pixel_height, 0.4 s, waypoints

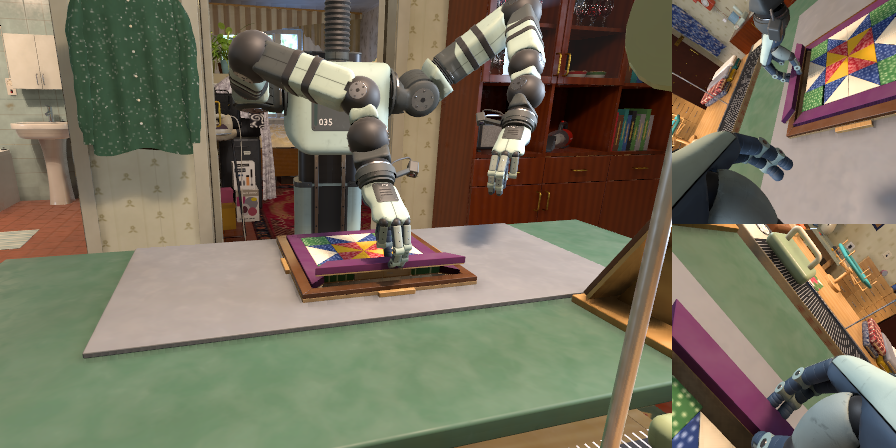R 91 239 643, 0 100 0, 25 0 -97, 20, tips 13 23 104, 20 55 105, 6 55 105, -8 36 46. L 321 160 835, 0 100 0, 51 0 86, 56, tips 13 -5 105, 20 -73 105, 6 -73 105, -9 -34 55. Base. Camera 297, 0 28 96, 100 -1 0

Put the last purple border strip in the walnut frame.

R389266041497501497485t502516495i499492497m500492497r500500500 L498185137500500500501t500501500i500500500m500499500r500500499 B500500500
